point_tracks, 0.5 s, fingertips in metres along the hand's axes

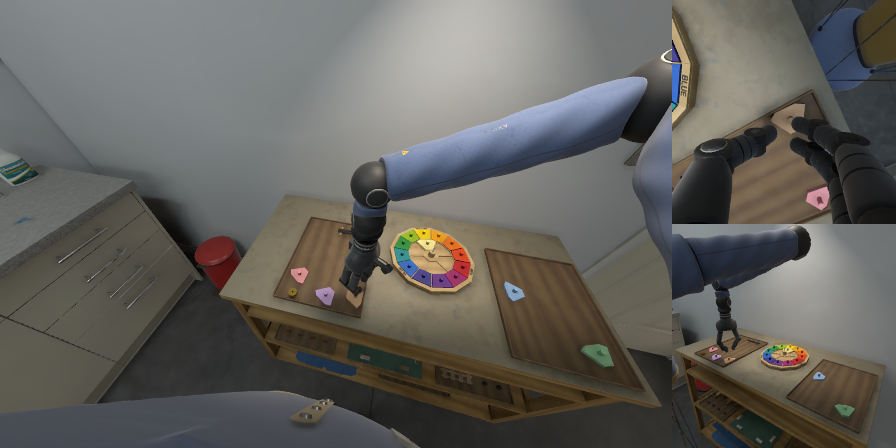R 74 176 691, 0 71 70, -73 48 -48, 17, tips 0 -20 177, 15 19 178, -15 19 178. Base. Camera 706, 0 -71 -70
0: (362.1, 256.7, 0.606)
1: (362.9, 276.6, 0.700)
2: (354.8, 283.9, 0.682)
3 thumb: (0.000, -0.020, 0.177)
4 index: (0.015, 0.019, 0.178)
5 middle: (-0.015, 0.019, 0.178)
base: (0.000, 0.000, 0.000)

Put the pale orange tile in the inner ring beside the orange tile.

0: (357.9, 266.0, 0.627)
1: (359.4, 284.4, 0.719)
2: (350.8, 291.2, 0.702)
3 thumb: (0.000, -0.021, 0.177)
5 middle: (-0.015, 0.020, 0.178)
